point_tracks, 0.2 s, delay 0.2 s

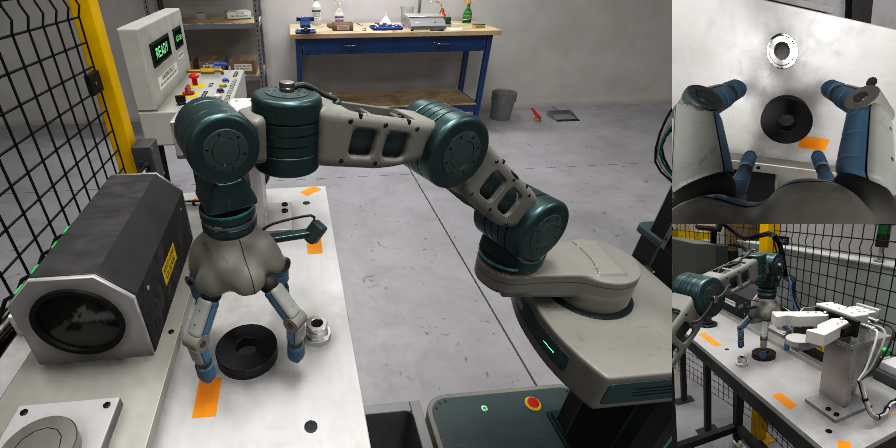R -116 137 554, 1 84 54, -49 47 -73, 131, tips 0 -75 157, 75 0 158, 0 75 158, -75 0 158. Camera 458, 0 -85 -53
0: (234.4, 253.5, 0.490)
1: (280.4, 292.9, 0.609)
2: (205.7, 368.4, 0.499)
3: (0.000, -0.075, 0.157)
4: (0.075, 0.000, 0.158)
5: (0.000, 0.075, 0.158)
6: (-0.075, 0.000, 0.158)

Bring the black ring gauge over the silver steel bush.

0: (233.7, 257.1, 0.492)
1: (278.9, 296.3, 0.611)
2: (205.0, 371.0, 0.502)
3: (0.000, -0.072, 0.157)
4: (0.073, 0.000, 0.158)
5: (0.000, 0.073, 0.158)
6: (-0.073, 0.000, 0.158)
